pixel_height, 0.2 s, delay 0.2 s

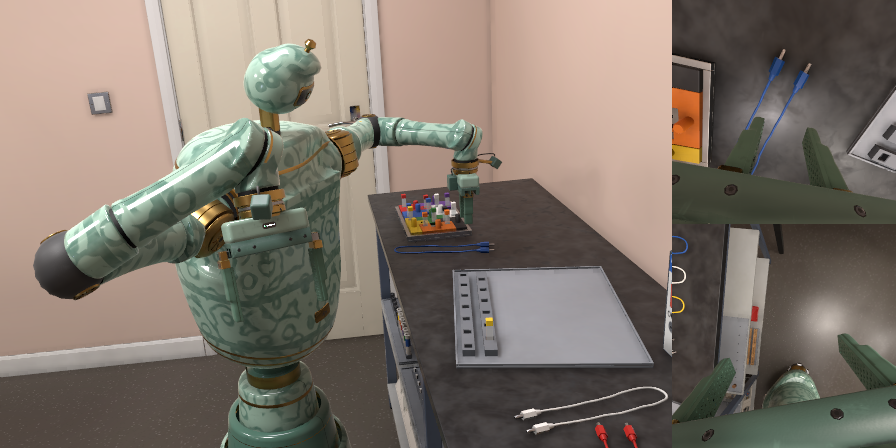R -113 402 849, 11 95 -29, -93 -1 -37, 110. L 286 601 1697, -1 100 0, 4 1 -100, 42. Base. Camera 702, -3 33 94, 100 9 0

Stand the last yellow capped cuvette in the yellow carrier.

R279301301 L488228102500503500500 B500500500
